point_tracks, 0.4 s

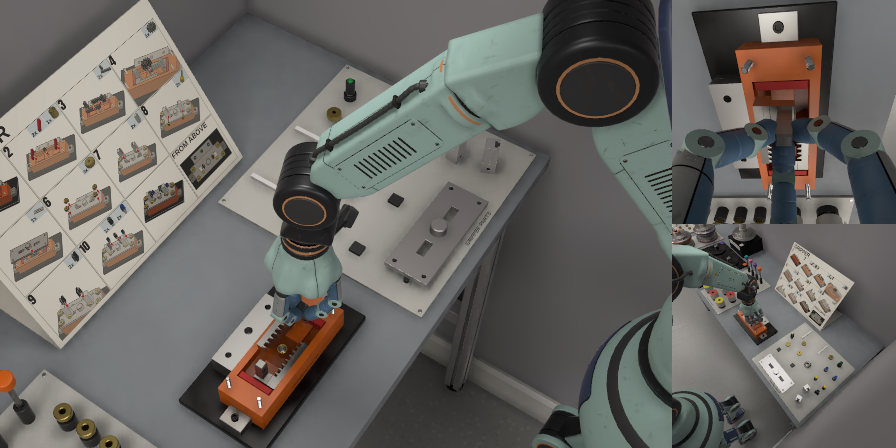R -48 113 1218, -8 62 78, 38 74 -55, 5, tips 0 -13 146, 11 6 146, -5 3 143. Base. Camera 1153, 0 -58 -81
0: (303.2, 255.1, 1.124)
1: (294.9, 301.3, 1.225)
2: (301.8, 316.6, 1.211)
3: (0.000, -0.013, 0.146)
4: (0.011, 0.006, 0.146)
5: (-0.005, 0.003, 0.143)
base: (0.000, 0.000, 0.000)

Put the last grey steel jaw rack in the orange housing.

0: (305.6, 251.0, 1.133)
1: (296.0, 302.6, 1.229)
2: (303.2, 313.7, 1.218)
3: (0.000, -0.004, 0.141)
4: (0.002, -0.002, 0.141)
5: (0.000, 0.000, 0.139)
